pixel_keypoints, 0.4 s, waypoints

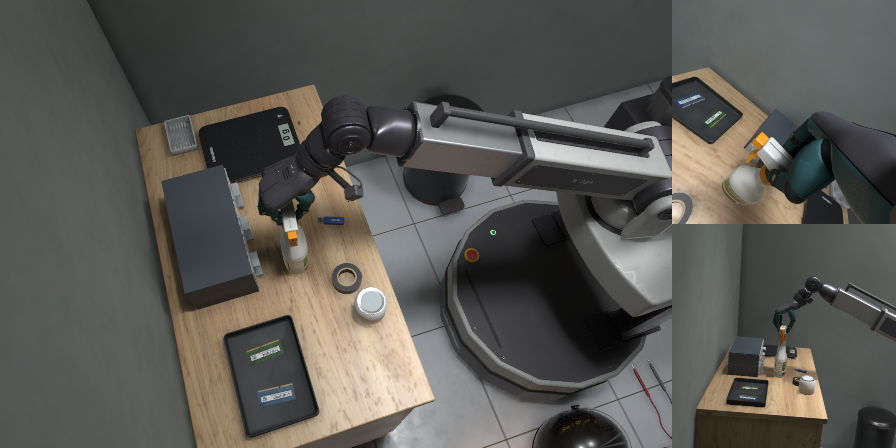R -86 -14 974, 0 44 90, -95 28 -14, 18, tips 16 30 122, 19 63 123, 4 62 123, -12 60 119, -28 58 108. Camera 1859, 0 -44 -90

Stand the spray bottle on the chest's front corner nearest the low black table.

R446429477458480479446485481t503534482i501477492m501490496r501496499l500500500
